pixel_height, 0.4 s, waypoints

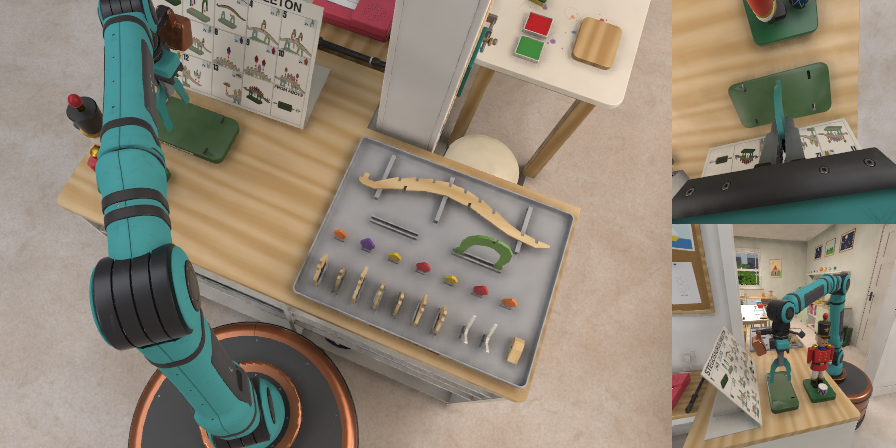R -364 979 672, 0 100 0, -92 1 39, 6. Base. Camera 1146, 1 94 34, 100 -1 0

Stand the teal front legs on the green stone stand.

R135077158500500501494
